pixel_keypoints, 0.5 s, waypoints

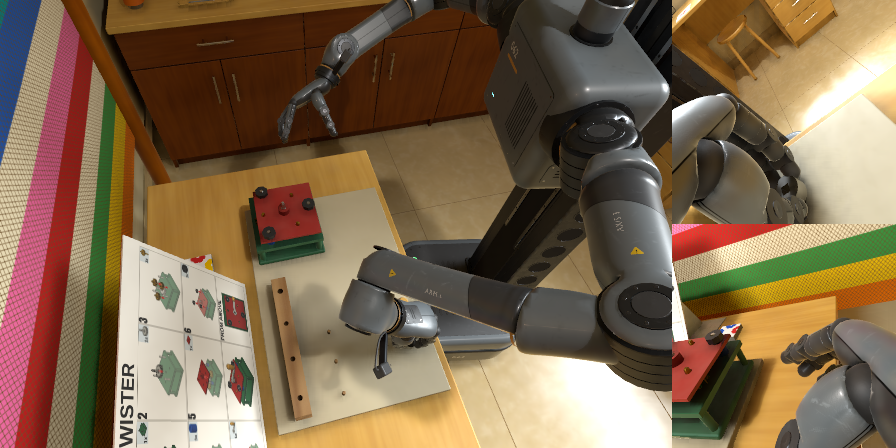R -66 -218 994, 11 99 7, -99 12 -7, 96, tips 17 -13 122, 29 106 123, 6 107 125, -18 107 121. L 147 231 806, -2 55 84, -97 20 -15, 14, tips 17 -29 123, 25 -60 125, 6 -60 124, -14 -43 57. Base. Camera 827, 2 -55 -84

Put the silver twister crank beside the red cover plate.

R466290500t500500500 L587638485569672488579669486t504474490i499515494m500511495r500500500 B500500500
